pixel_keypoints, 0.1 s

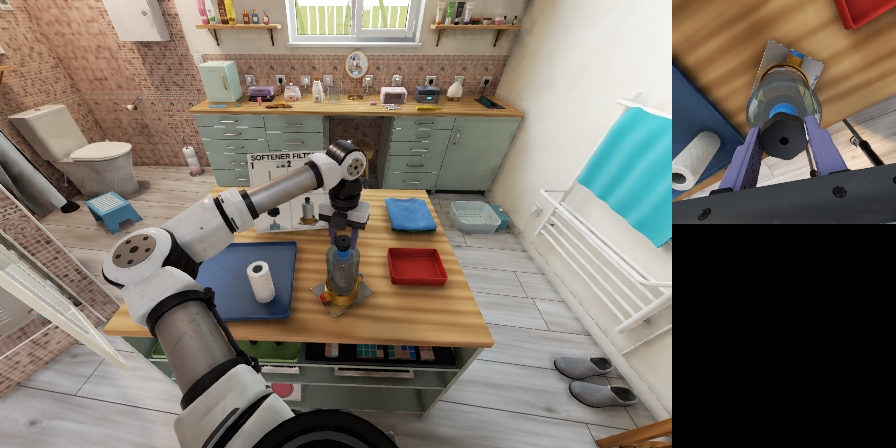R 19 45 633, 0 77 64, 94 21 -26, 43. Base. Head -6 40. Camera 657, 0 -77 -64

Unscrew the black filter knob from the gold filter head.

R507468500497522497516528503 B500500500 E499500
